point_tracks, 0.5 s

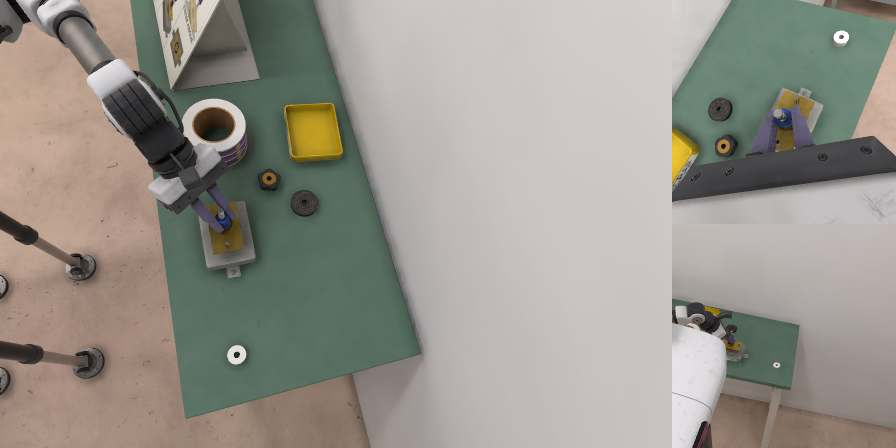R -196 -9 736, 37 67 64, -62 69 -37, 21. Camera 805, 15 -35 -92
0: (179.3, 165.3, 0.659)
1: (229.6, 210.0, 0.743)
2: (212.6, 226.2, 0.729)

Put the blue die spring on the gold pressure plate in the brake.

0: (169.3, 152.4, 0.571)
1: (231.1, 202.2, 0.658)
2: (202.1, 228.0, 0.637)
